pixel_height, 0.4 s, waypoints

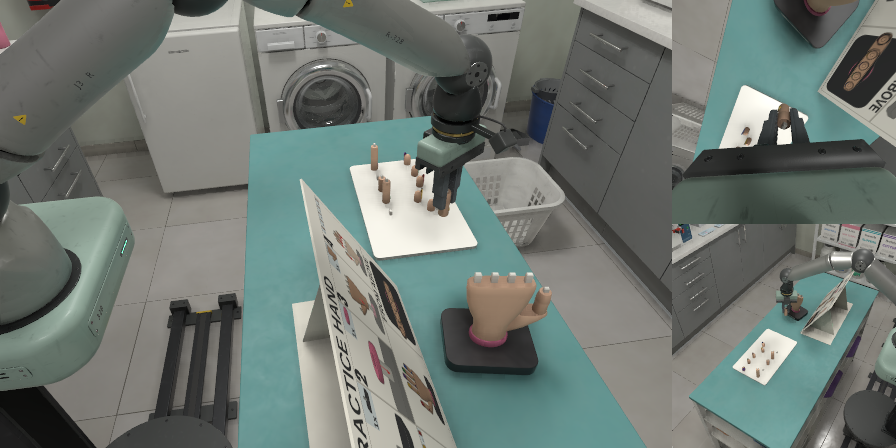R 160 455 607, 0 100 0, -76 0 -65, 16. Base. Camera 623, -3 64 77, 100 5 0

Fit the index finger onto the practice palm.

R486214198500420500484 B500500500
